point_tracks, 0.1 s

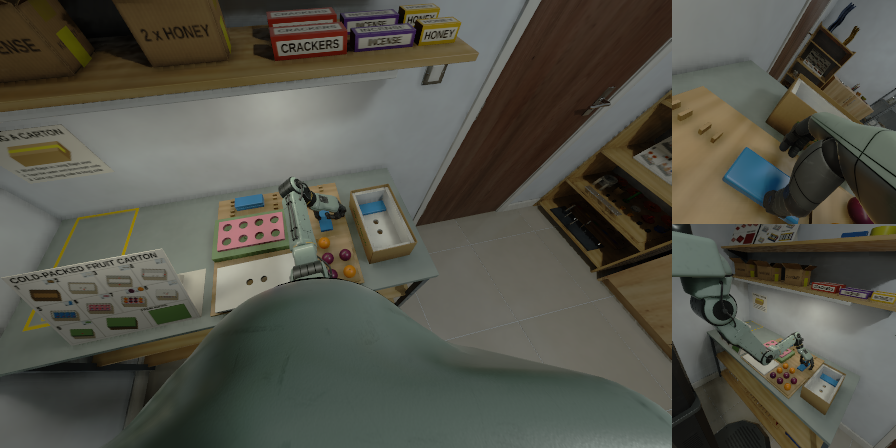R -34 -37 1000, 3 54 84, 98 -19 9, 68, tips 21 15 149, 31 102 150, 8 103 150, -13 49 80. Base. Head -12 57. Camera 871, 0 -54 -84
0: (325.6, 197.7, 0.899)
1: (317.5, 216.7, 0.996)
2: (337.0, 212.9, 1.004)
3: (0.021, 0.015, 0.149)
4: (0.031, 0.102, 0.150)
5: (0.008, 0.103, 0.150)
6: (-0.013, 0.049, 0.080)
base: (0.000, 0.000, 0.000)
head: (-0.203, 0.999)

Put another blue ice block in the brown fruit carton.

0: (324.1, 197.7, 0.896)
1: (317.0, 216.8, 0.994)
2: (336.1, 212.9, 1.000)
3: (0.024, 0.017, 0.149)
5: (0.008, 0.104, 0.150)
head: (-0.205, 0.999)
